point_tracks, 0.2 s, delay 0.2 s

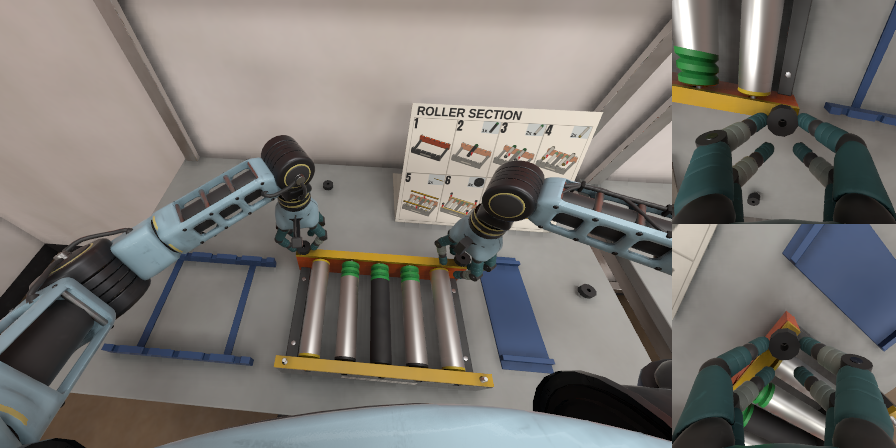R 255 81 571, 0 58 81, 57 67 -48, 29, tips 19 -22 131, 19 23 131, -19 19 131, -19 -18 131. L -75 34 604, 0 59 81, -100 8 -5, 28, tips 18 20 131, 19 -24 131, -19 -19 131, -19 18 131. Base. Camera 612, 0 -58 -81
0: (481.0, 229.2, 0.474)
1: (447.1, 252.8, 0.583)
2: (465.3, 270.0, 0.559)
3: (0.019, -0.022, 0.131)
4: (0.019, 0.023, 0.131)
5: (-0.019, 0.019, 0.131)
6: (-0.019, -0.018, 0.131)
10: (294.8, 203.8, 0.507)
11: (290.6, 239.2, 0.603)
12: (312.1, 237.5, 0.606)
13: (0.018, 0.020, 0.131)
14: (0.019, -0.024, 0.131)
15: (-0.019, -0.019, 0.131)
16: (-0.019, 0.018, 0.131)
base: (0.000, 0.000, 0.000)

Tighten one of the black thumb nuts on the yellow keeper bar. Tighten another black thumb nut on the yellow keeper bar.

0: (477.3, 223.5, 0.482)
1: (452.3, 250.2, 0.588)
2: (454.0, 261.9, 0.571)
3: (0.018, 0.001, 0.121)
4: (0.019, -0.010, 0.115)
5: (-0.019, -0.013, 0.114)
6: (-0.019, 0.013, 0.114)
10: (301.9, 205.4, 0.505)
11: (302.5, 236.3, 0.608)
12: (312.2, 243.0, 0.597)
13: (0.018, -0.003, 0.121)
14: (0.019, 0.011, 0.115)
15: (-0.019, 0.012, 0.115)
16: (-0.019, -0.013, 0.114)
